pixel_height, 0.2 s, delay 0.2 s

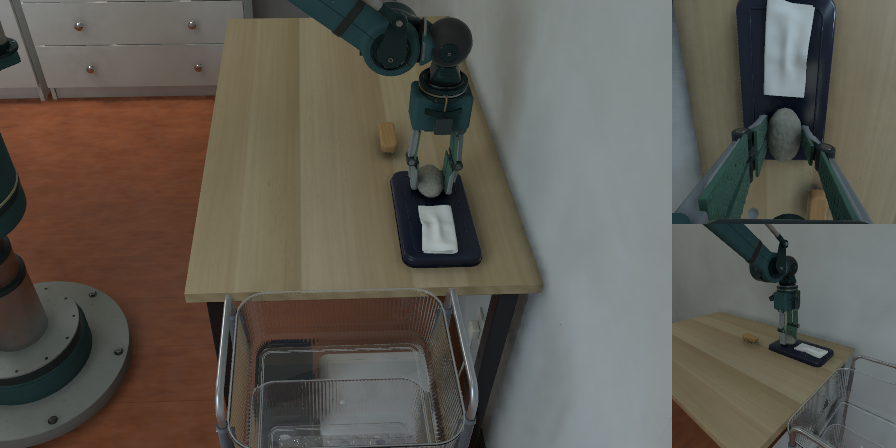R 202 890 1094, 0 100 0, -100 0 -4, 55. Camera 940, 0 68 73, 100 -1 0

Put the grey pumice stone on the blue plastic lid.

R430178044500500500491
